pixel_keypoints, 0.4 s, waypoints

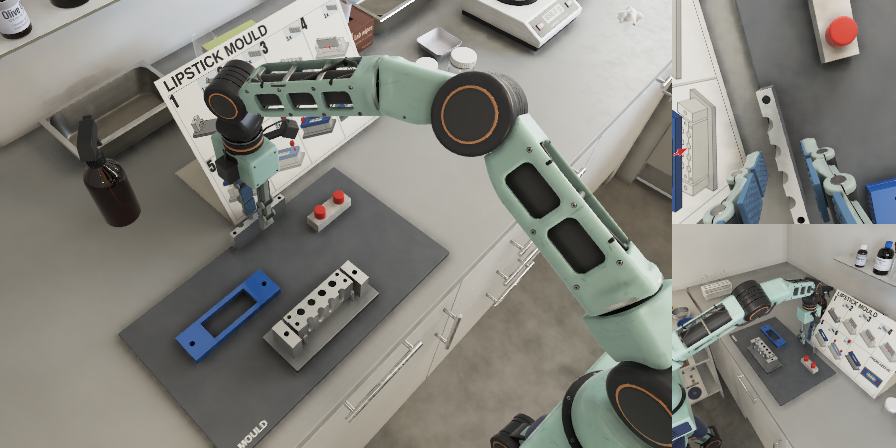R -144 -24 1024, 0 59 81, 73 55 -40, 34. Base. Camera 1785, 0 -58 -81

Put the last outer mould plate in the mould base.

R413413500417474493424483506
